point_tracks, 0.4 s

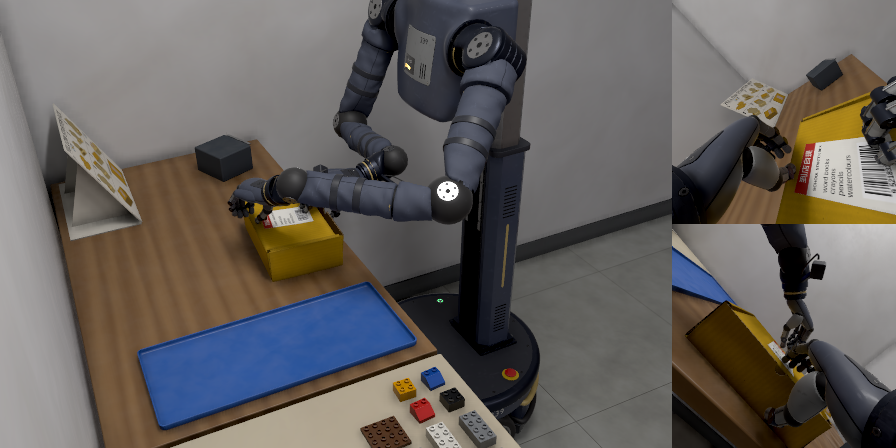R -42 -28 1729, -61 74 28, -64 -26 -72, 73, tips 15 3 124, 21 91 125, 4 90 125, -13 91 121, -27 92 108. L -187 -22 1660, -22 66 72, 67 64 -38, 15, tips 15 -32 124, 21 -62 126, 4 -62 126, -12 -63 122, -28 -65 109. Base. Camera 1733, -5 -85 -52
0: (348.6, 173.1, 1.695)
1: (330.1, 216.4, 1.763)
2: (304.2, 205.8, 1.696)
3: (0.015, 0.003, 0.124)
4: (0.021, 0.091, 0.125)
5: (0.004, 0.090, 0.125)
6: (-0.013, 0.091, 0.121)
7: (-0.027, 0.092, 0.108)
10: (260.9, 176.4, 1.574)
11: (258.0, 218.4, 1.653)
12: (248.2, 208.6, 1.667)
13: (0.015, -0.032, 0.124)
14: (0.021, -0.062, 0.126)
15: (0.004, -0.062, 0.126)
16: (-0.012, -0.063, 0.122)
17: (-0.028, -0.065, 0.109)
base: (0.000, 0.000, 0.000)

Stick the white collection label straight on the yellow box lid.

0: (348.6, 175.2, 1.698)
1: (330.2, 218.3, 1.765)
2: (304.6, 208.0, 1.699)
3: (0.015, 0.004, 0.125)
4: (0.021, 0.089, 0.125)
5: (0.004, 0.091, 0.125)
10: (261.2, 179.6, 1.577)
11: (259.8, 222.9, 1.654)
12: (247.2, 210.3, 1.671)
13: (0.013, -0.021, 0.125)
